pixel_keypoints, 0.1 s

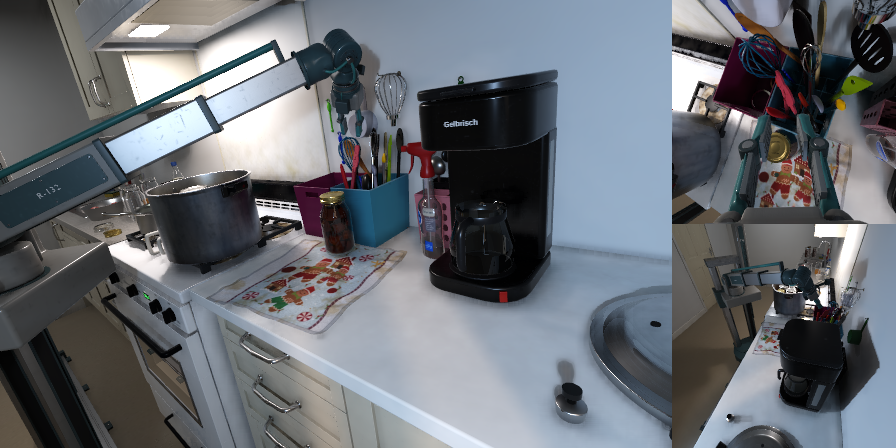R 42 -259 982, 13 53 84, 94 21 -28, 29. Camera 420, -15 -94 -32

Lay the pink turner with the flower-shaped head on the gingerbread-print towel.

R521314520510365516528368524
